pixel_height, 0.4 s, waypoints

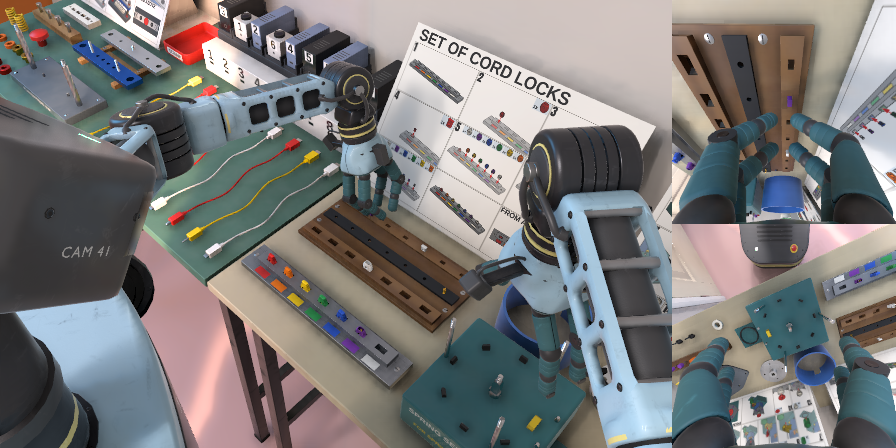R 188 542 356, 0 100 0, -40 0 92, 112, tips 19 -66 131, 19 66 131, -19 66 131, -19 -66 131. L 60 738 730, 25 94 -25, 71 1 71, 12, tips 18 14 131, 19 -14 132, -19 -14 131, -19 13 131. Base. Camera 791, -1 73 68, 100 2 0

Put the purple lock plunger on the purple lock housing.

R523326249500500500500 L378211029502500500499t500500500i500500500m500500500r500500500 B500500500
